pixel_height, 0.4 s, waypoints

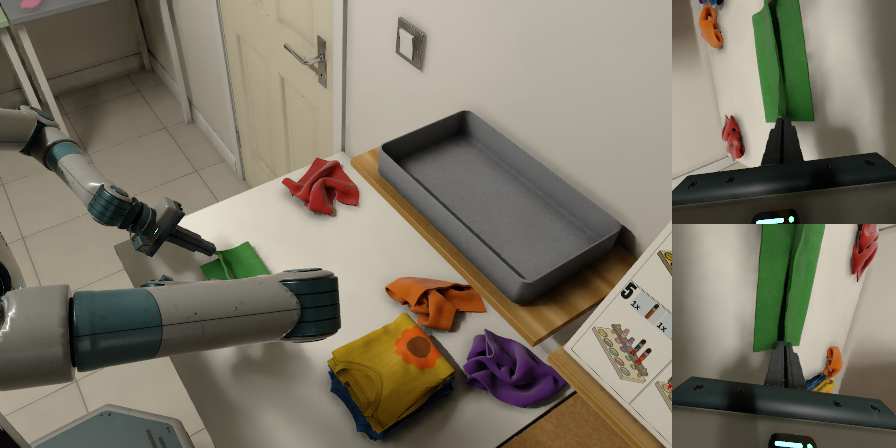R -172 1061 723, 56 74 37, 62 -67 40, 3. L -301 1061 922, 66 73 18, -63 66 -40, 2. Base. Camera 1115, 0 73 69, 100 0 0

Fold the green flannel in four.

R248327034502501494497 L202257032505500493498 B500500500
